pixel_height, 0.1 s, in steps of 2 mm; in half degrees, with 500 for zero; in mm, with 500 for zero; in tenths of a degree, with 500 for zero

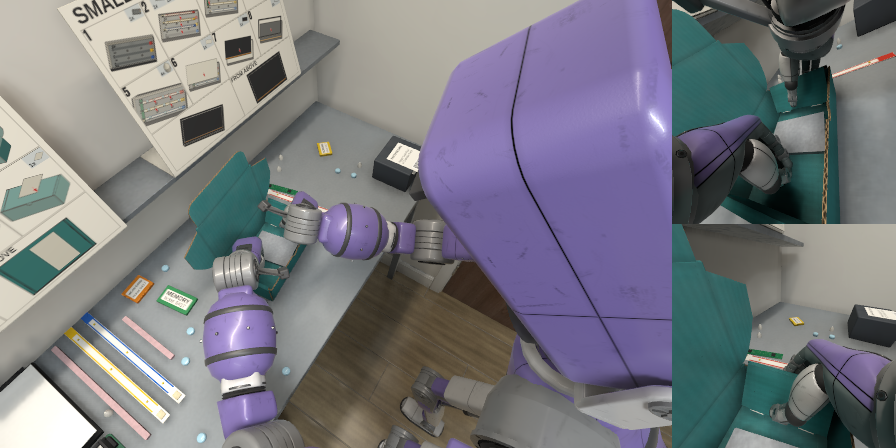R -122 733 513, -46 87 17, 41 4 91, 32, tips 15 23 125, 20 70 126, 4 70 125, -13 71 122. L -182 755 379, -1 100 2, 19 2 -98, 0, tips 15 -42 121, 21 -53 123, 4 -57 123, -12 -61 122. Base. Camera 1620, 0 83 56, 100 0 0

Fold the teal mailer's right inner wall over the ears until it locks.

R286217441503503498499t499500499i500499500m500499500 L261271424498500499510t500507503i501493503m500497501r500500500
